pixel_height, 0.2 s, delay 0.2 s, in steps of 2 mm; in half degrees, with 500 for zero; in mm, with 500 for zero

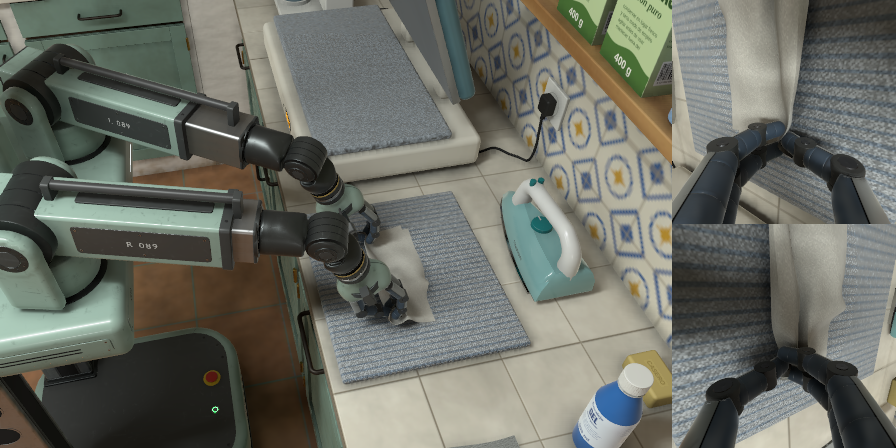R 96 896 644, 43 89 10, 87 -45 21, 0, tips 0 -4 143, 12 2 144, -12 8 146. L 57 896 822, 44 89 10, -87 45 -21, 0, tips 0 6 143, 12 -7 146, -12 -6 146. Camera 1816, 0 72 69, 100 0 0

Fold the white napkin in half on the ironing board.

R386310460500501502500t500508496i500496498m500490496 L362235460500501501500t500491496i500508496m500508497
